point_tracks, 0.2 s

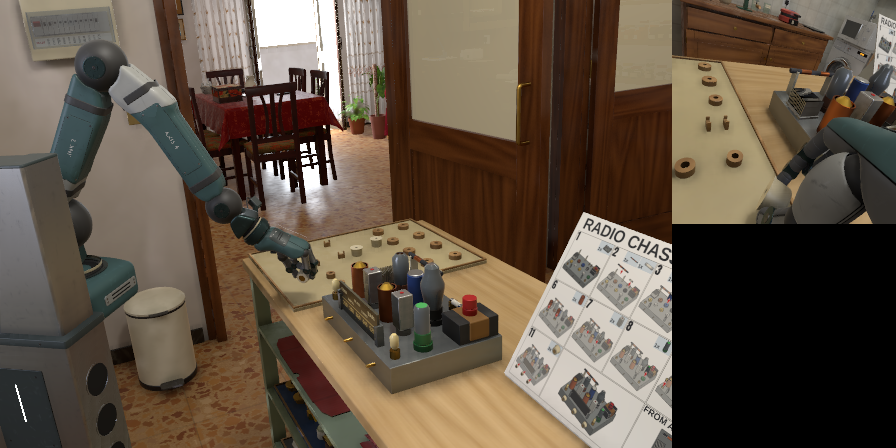R -72 110 1377, 26 74 62, 90 5 -43, 13, tips 15 27 124, 15 66 125, 7 44 63. Base. Camera 1422, -8 -94 -32
0: (286.0, 233.2, 1.303)
1: (296.0, 272.1, 1.384)
2: (309.0, 273.3, 1.370)
3: (0.015, 0.027, 0.124)
4: (0.015, 0.066, 0.125)
5: (0.007, 0.044, 0.063)
base: (0.000, 0.000, 0.000)

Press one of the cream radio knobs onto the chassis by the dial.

0: (286.2, 237.5, 1.279)
1: (297.6, 275.7, 1.361)
2: (305.2, 277.6, 1.352)
3: (0.016, 0.038, 0.122)
4: (0.017, 0.056, 0.122)
